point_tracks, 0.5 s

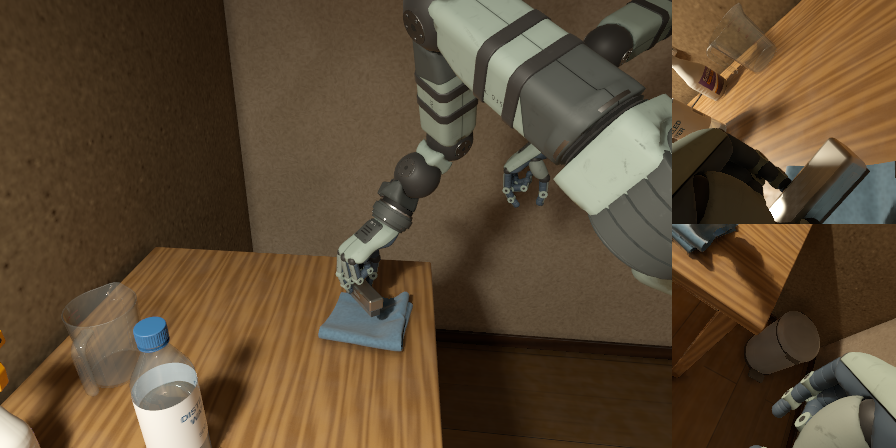R 348 -42 855, 25 91 33, -85 5 53, 16, tips 12 19 104, 12 59 105, 5 37 63, -8 34 55. L 36 99 769, 3 89 45, 89 -22 39, 12, tips 13 -21 104, 13 -55 105, 6 -37 53, -8 -35 47. Camera 504, -2 -89 -45
0: (517.8, 136.0, 0.816)
1: (536.8, 199.2, 0.846)
2: (515.8, 200.6, 0.865)
3: (0.012, 0.019, 0.104)
4: (0.012, 0.059, 0.105)
5: (0.005, 0.037, 0.063)
6: (-0.008, 0.034, 0.055)
10: (356.8, 217.8, 0.715)
11: (365.7, 280.9, 0.775)
12: (348.5, 286.3, 0.762)
13: (0.013, -0.021, 0.104)
14: (0.013, -0.055, 0.105)
15: (0.006, -0.037, 0.053)
16: (-0.008, -0.035, 0.047)

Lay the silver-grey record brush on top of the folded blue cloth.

0: (517.6, 136.0, 0.816)
1: (536.6, 199.3, 0.846)
2: (515.8, 200.7, 0.865)
5: (0.005, 0.037, 0.062)
10: (363.0, 236.8, 0.727)
11: (368.2, 298.5, 0.785)
12: (357.8, 302.0, 0.777)
13: (0.014, -0.033, 0.101)
14: (0.015, -0.044, 0.101)
